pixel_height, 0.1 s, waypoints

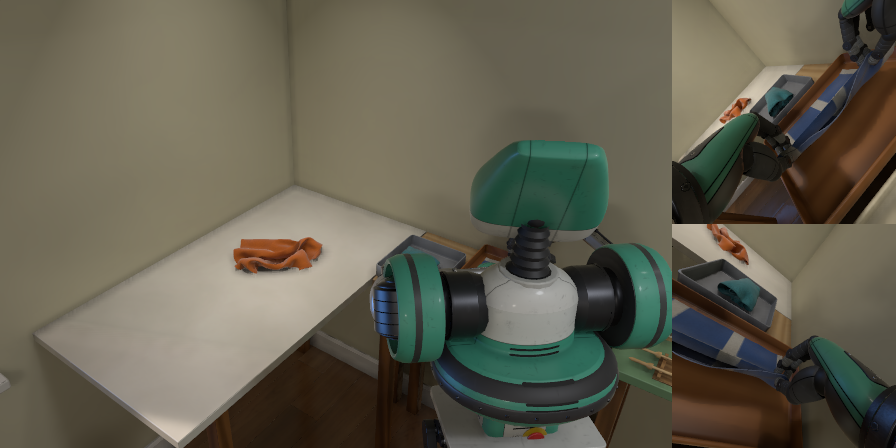R 537 998 1468, -14 98 14, -68 -20 71, 0, tips 16 41 123, 24 55 125, 7 55 124, -10 43 56, -22 42 51. L 405 1001 1297, -11 98 16, 54 20 -82, 0, tips 16 -40 123, 23 -55 125, 6 -55 124, -10 -43 56, -22 -42 51. Base. Camera 1072, 0 51 86, 100 0 0

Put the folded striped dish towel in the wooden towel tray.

R519262060496500496500t501513495i498493497m499494497r500499501l501500501 L488299057495500497501t501487495i499507498m500506497r500500500l500500500 B500500499
